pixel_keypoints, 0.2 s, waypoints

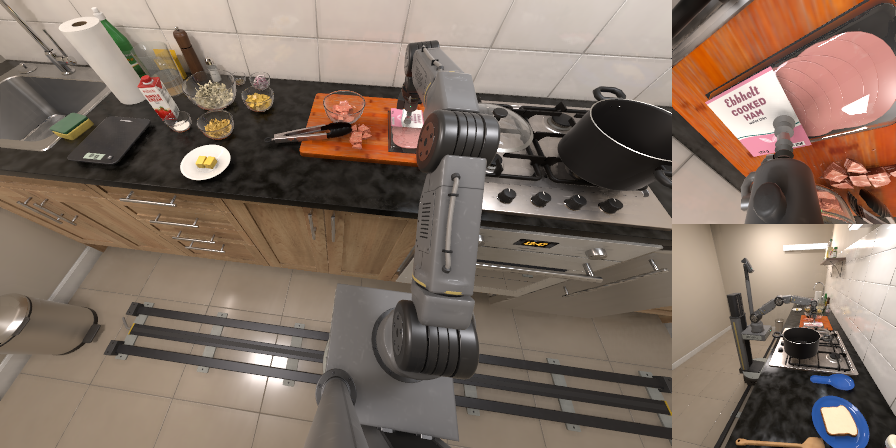R 237 -341 762, 11 39 91, -33 88 -34, 40. Base. Camera 534, 0 -50 -86

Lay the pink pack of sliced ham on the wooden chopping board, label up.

R581284458575325466570346468
